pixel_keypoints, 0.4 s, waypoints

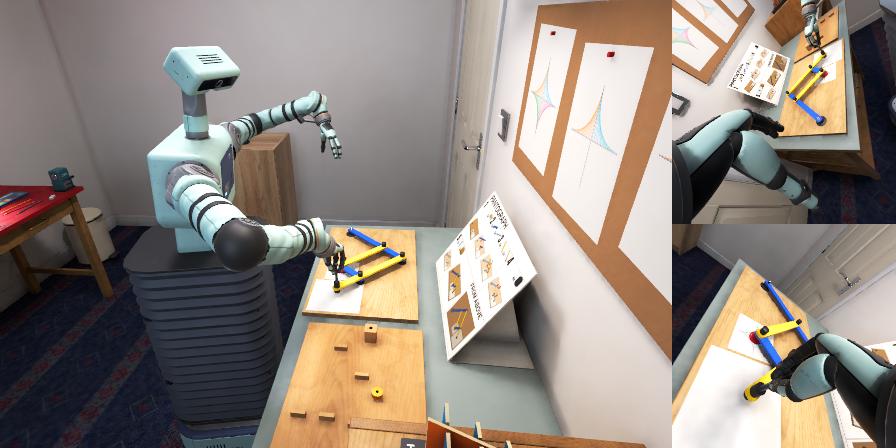R -3 131 1116, 7 86 51, 58 -45 68, 0, tips 12 33 104, 18 42 104, 4 46 105. L -24 -276 1521, 5 88 47, -57 -36 74, 81, tips 13 10 103, 18 -89 104, 3 -90 105. Base. Camera 734, -5 -88 -46

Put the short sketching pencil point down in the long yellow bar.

R495515502495572499501563504t498505498i500499499m500495498 L491347500 B500500500
